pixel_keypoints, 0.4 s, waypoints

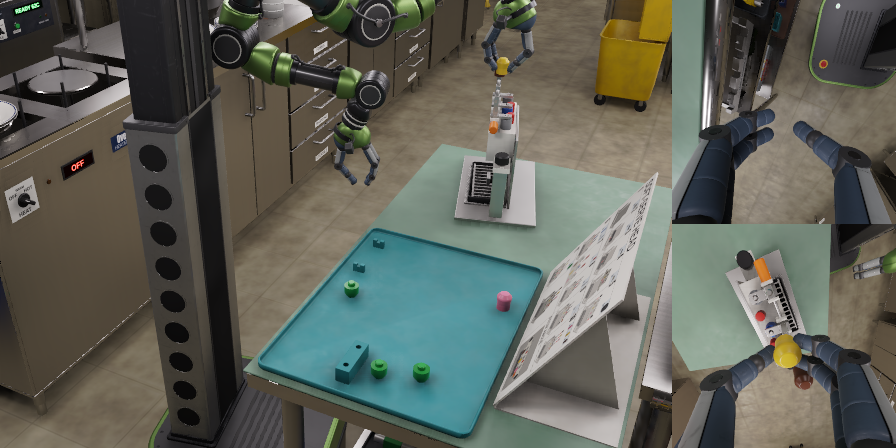R 373 -353 1666, -7 83 55, -88 -31 36, 14, tips 0 -15 144, 12 18 146, -12 14 146. L 61 -115 1870, 19 86 47, -96 7 27, 20, tips 0 19 145, 12 -18 147, -12 -18 147. Base. Camera 1772, 0 -86 -51

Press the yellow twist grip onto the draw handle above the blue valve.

R676185503671266504662263501t500518493i500482492m500485494 L515364500514431500533429499t500500500i500500500m500500500 B500500500
